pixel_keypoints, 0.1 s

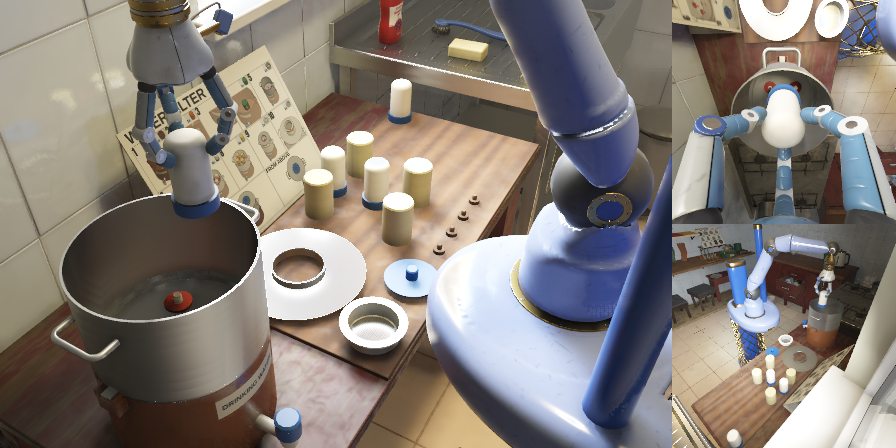R -174 -94 754, 2 79 62, 48 54 -70, 44, tips 0 -30 146, 25 15 146, -27 16 146. Base. Camera 805, -1 -79 -62

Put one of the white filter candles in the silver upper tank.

R301250467313387461331414478t500510496i487493495m513492495 B500500500
